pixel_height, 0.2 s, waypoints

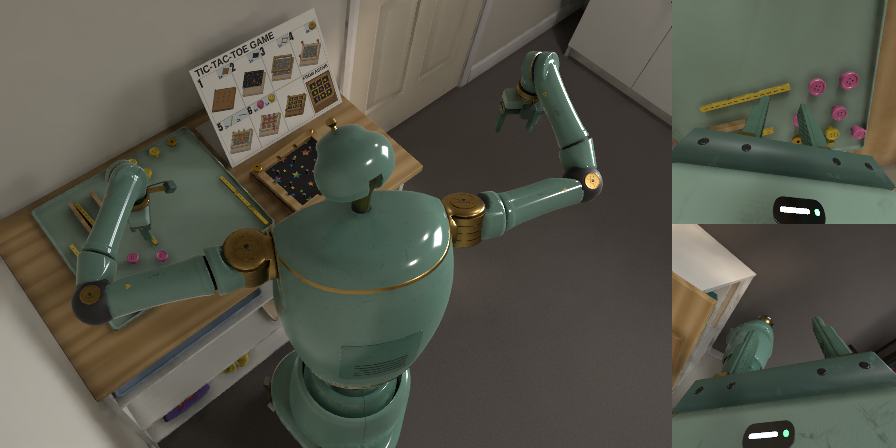R 538 1183 1056, 0 100 0, 100 0 6, 75. L -408 1303 781, 0 100 0, 22 0 -98, 40. Base. Camera 1386, 5 85 53, 100 -5 0

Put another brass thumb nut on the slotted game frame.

R512125204 L136233083500483500500 B500500500
